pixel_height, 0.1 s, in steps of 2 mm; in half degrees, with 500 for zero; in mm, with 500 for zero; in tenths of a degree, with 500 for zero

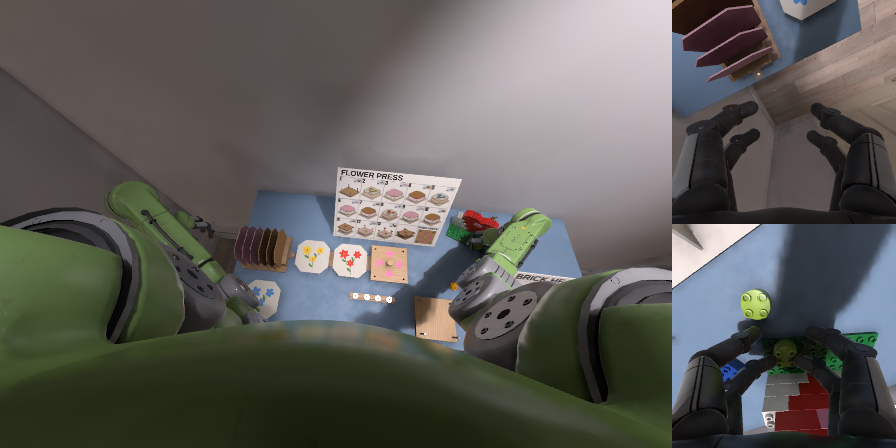R 574 852 286, 1 100 4, -83 -1 55, 49, tips 18 -33 147, 18 32 147, -18 20 143, -18 -17 143. L -443 675 248, 0 100 -1, -54 0 -84, 58, tips 19 37 146, 18 -37 147, -18 -37 147, -18 37 146. Base. Camera 1666, 0 91 42, 100 0 0

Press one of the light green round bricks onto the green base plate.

R479247407499500501507t500496500i500504500m500504501r500496501 L197241496500500500499i500500500m500500500r500500500 B500500500
